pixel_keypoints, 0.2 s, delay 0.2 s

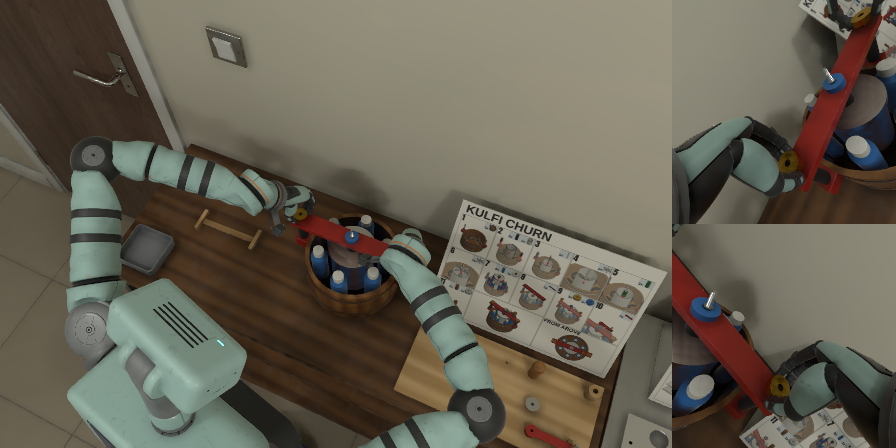R 150 69 1278, 3 51 86, 33 -82 47, 23, tips 12 22 104, 18 57 105, 3 57 105. L -80 -21 1340, 2 51 86, -75 58 -32, 23, tips 13 -21 104, 18 -57 105, 3 -57 105. Base. Camera 1352, -4 -50 -86

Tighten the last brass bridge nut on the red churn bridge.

R573504501563549507575542495t502512497i499491498m500495499 L458440500457484506469486494t500488497i500509498m500504499 B500500500
